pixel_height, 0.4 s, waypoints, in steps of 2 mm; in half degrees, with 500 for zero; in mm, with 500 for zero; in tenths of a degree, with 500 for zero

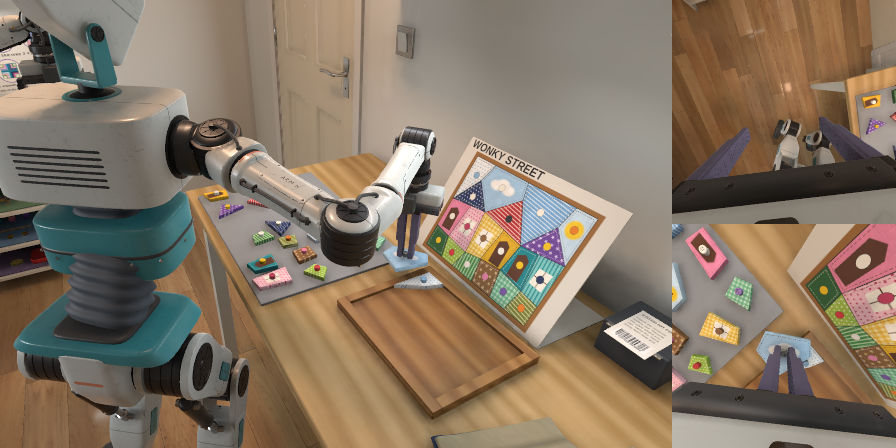R 158 599 871, -1 100 0, 93 1 -38, 13. L -686 406 1159, 0 100 0, 93 0 37, 128. Base. Camera 1451, 0 52 86, 100 0 0

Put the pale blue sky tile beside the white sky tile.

R433271425499544500496 L069125523 B500500500
